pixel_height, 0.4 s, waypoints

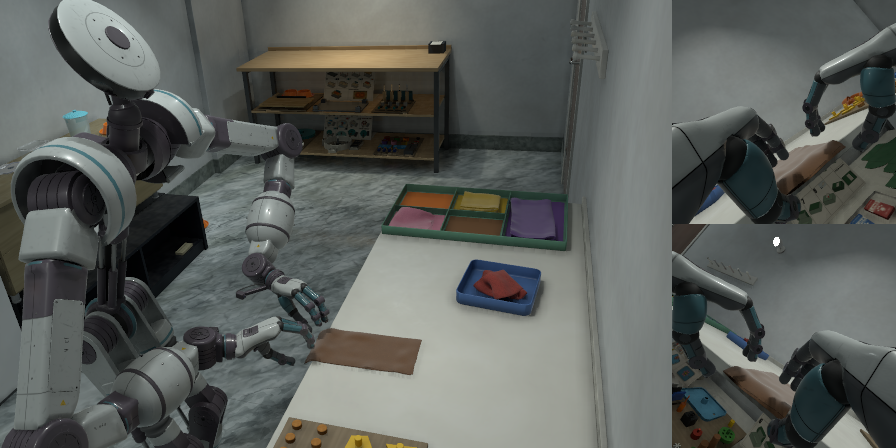R -173 1000 1265, 69 71 13, 70 -71 13, 54, tips 21 21 153, 30 95 154, 6 95 155. L -138 1001 1380, 52 70 -49, -51 71 48, 54, tips 21 -21 153, 30 -95 154, 6 -95 154. Base. Camera 1024, -3 45 89, 100 7 0

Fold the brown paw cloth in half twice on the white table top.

R308352002500500500502t500499500i500500500m500501500 L318333000500500500503t500501500i500499500m500499500
